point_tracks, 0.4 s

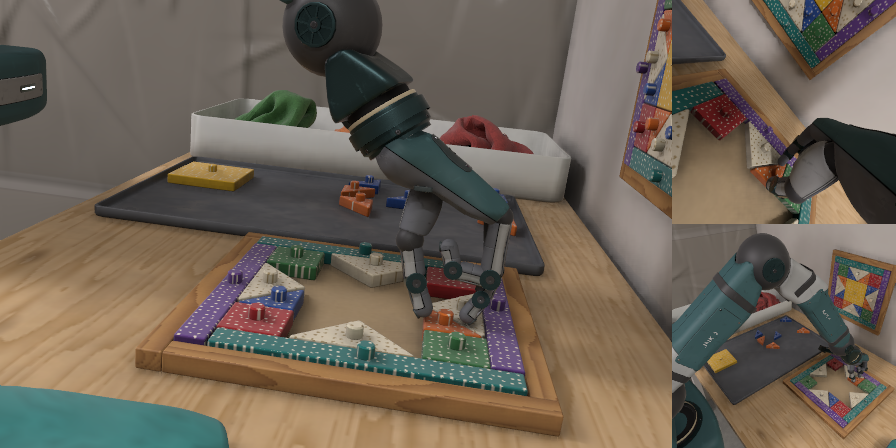R 89 65 549, -11 99 14, 98 12 -13, 10, tips 15 29 124, 15 65 125, 7 43 72. Base. Camera 1033, 9 -96 -28
0: (465.6, 154.4, 0.532)
1: (427.3, 300.6, 0.551)
2: (464.7, 305.8, 0.547)
3: (0.015, 0.029, 0.124)
4: (0.015, 0.065, 0.125)
5: (0.007, 0.043, 0.072)
base: (0.000, 0.000, 0.000)

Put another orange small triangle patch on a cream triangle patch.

0: (470.0, 131.4, 0.528)
1: (430.4, 278.9, 0.548)
2: (469.0, 284.2, 0.544)
5: (0.007, 0.044, 0.075)
